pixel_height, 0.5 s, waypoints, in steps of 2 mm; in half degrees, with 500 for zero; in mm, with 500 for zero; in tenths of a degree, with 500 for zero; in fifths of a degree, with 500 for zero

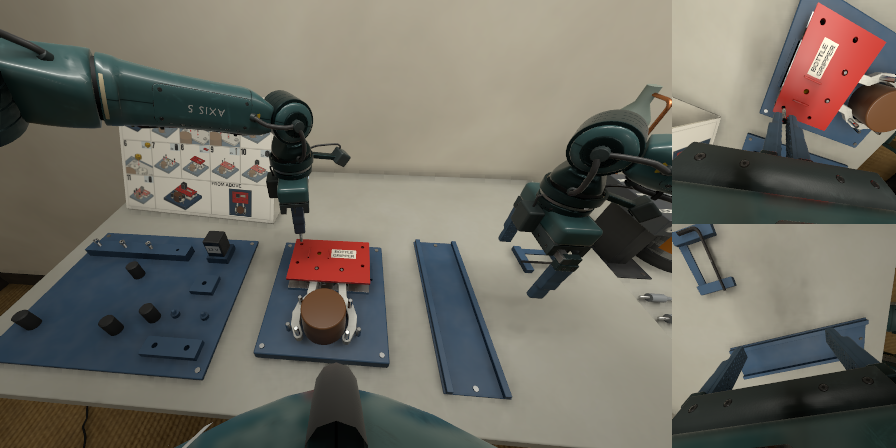R 310 342 288, 0 100 0, -9 0 -100, 110. L -72 348 384, 0 100 0, 9 0 -100, 8. Base. Head 0 42. Camera 1279, 0 67 74, 100 0 0

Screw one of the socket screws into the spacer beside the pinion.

R520260469 L299229458500500500493 B500500500 E499500
